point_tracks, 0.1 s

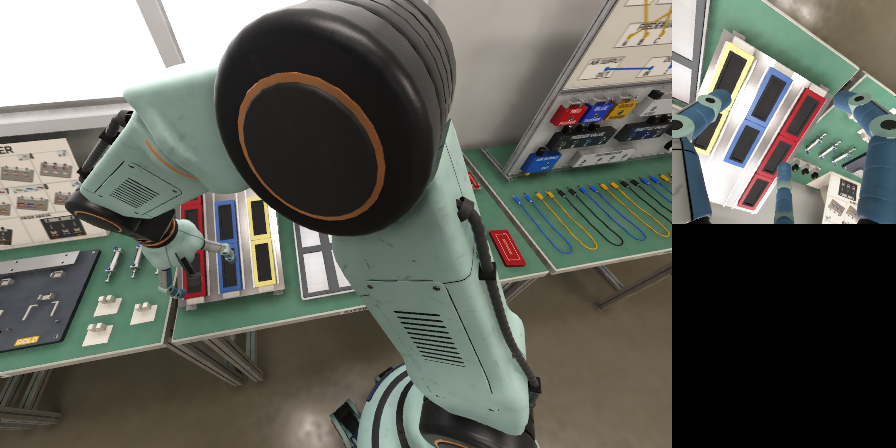R -288 83 567, -4 47 88, -98 14 -12, 113, tips 0 -66 147, 55 32 147, -55 32 147. Base. Head -34 51. Camera 1525, 0 -63 -77
0: (168.2, 238.8, 0.460)
1: (230.0, 257.5, 0.574)
2: (163.9, 267.8, 0.559)
3: (0.000, -0.066, 0.147)
4: (0.055, 0.032, 0.147)
5: (-0.055, 0.032, 0.147)
base: (0.000, 0.000, 0.000)
head: (-0.588, 0.886)

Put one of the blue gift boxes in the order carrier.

0: (168.4, 238.9, 0.460)
1: (227.6, 257.9, 0.574)
2: (166.4, 267.4, 0.559)
3: (0.000, -0.061, 0.148)
4: (0.048, 0.028, 0.148)
5: (-0.048, 0.028, 0.148)
